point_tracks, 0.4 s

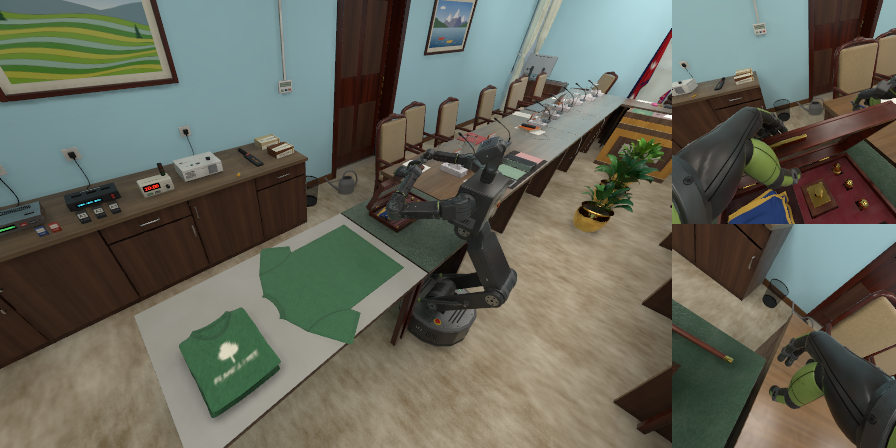R 600 -403 2228, -4 79 62, -67 -48 57, 40, tips 15 20 125, 24 74 126, 7 74 125, -10 40 66, -21 39 60. L 447 -311 1852, 23 36 91, 65 64 -41, 58, tips 15 -10 124, 21 -83 125, 4 -84 125, -12 -84 122, -28 -86 110. Base. Camera 1147, 4 -78 -62
0: (413.6, 158.3, 2.154)
1: (413.5, 173.7, 2.211)
2: (407.4, 170.9, 2.245)
3: (0.015, 0.020, 0.125)
4: (0.024, 0.074, 0.126)
5: (0.007, 0.074, 0.125)
6: (-0.010, 0.040, 0.066)
7: (-0.021, 0.039, 0.060)
10: (402.5, 166.2, 1.743)
11: (407.1, 179.4, 1.836)
12: (398.2, 172.6, 1.868)
13: (0.015, -0.010, 0.124)
14: (0.021, -0.083, 0.125)
15: (0.004, -0.084, 0.125)
16: (-0.012, -0.084, 0.122)
17: (-0.028, -0.086, 0.110)
base: (0.000, 0.000, 0.000)

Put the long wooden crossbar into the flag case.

0: (413.6, 158.3, 2.154)
1: (413.5, 173.7, 2.211)
2: (407.3, 170.9, 2.245)
4: (0.023, 0.075, 0.126)
10: (404.4, 168.3, 1.738)
11: (408.4, 181.2, 1.833)
12: (399.7, 174.1, 1.863)
17: (-0.028, -0.086, 0.109)
